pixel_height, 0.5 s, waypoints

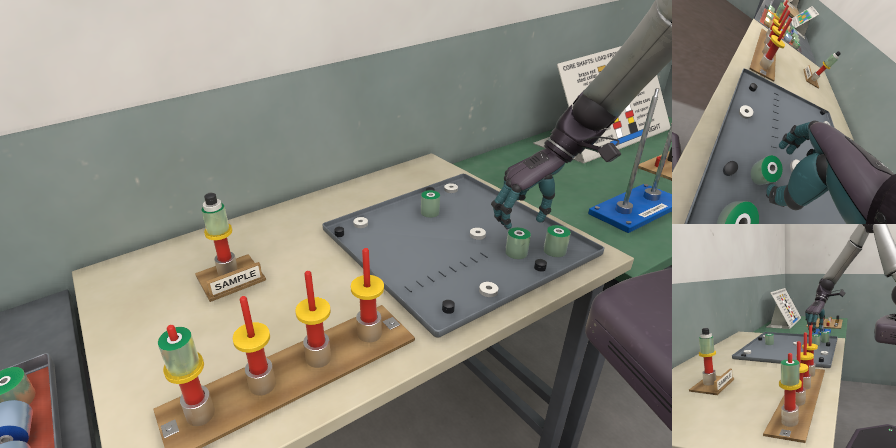R 333 539 831, 0 100 0, -99 0 -13, 55, tips 15 12 124, 24 81 125, 6 82 126, -10 40 66, -21 39 60. Base. Camera 628, -4 53 84, 100 7 0

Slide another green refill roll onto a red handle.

R517236042500500500501t500500500i500501500m500500500r500500500l500500500
